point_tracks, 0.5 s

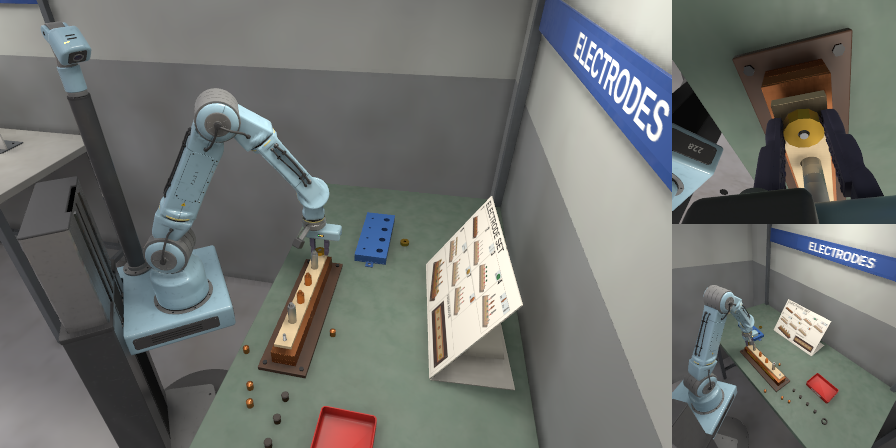R -61 75 1285, 1 82 57, 97 12 -20, 29. Base. Camera 1734, -1 -83 -56
0: (312.7, 214.6, 1.217)
1: (306.5, 247.2, 1.290)
2: (322.3, 249.4, 1.280)
base: (0.000, 0.000, 0.000)

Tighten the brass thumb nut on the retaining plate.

0: (313.1, 213.8, 1.221)
1: (312.0, 246.4, 1.293)
2: (317.3, 248.8, 1.283)
